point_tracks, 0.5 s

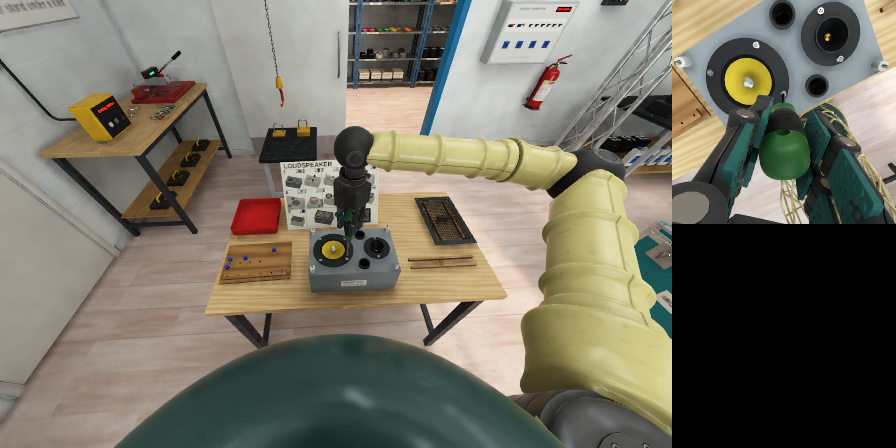R 40 -3 639, 1 67 74, 74 49 -46, 30. Base. Head -5 48. Camera 792, 0 -67 -74
0: (350.9, 189.1, 0.550)
1: (342.3, 217.9, 0.651)
2: (355.9, 226.5, 0.628)
base: (0.000, 0.000, 0.000)
head: (-0.087, 0.839)

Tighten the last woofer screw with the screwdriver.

0: (348.6, 188.4, 0.550)
1: (343.6, 222.2, 0.637)
2: (350.2, 220.6, 0.641)
head: (-0.086, 0.838)
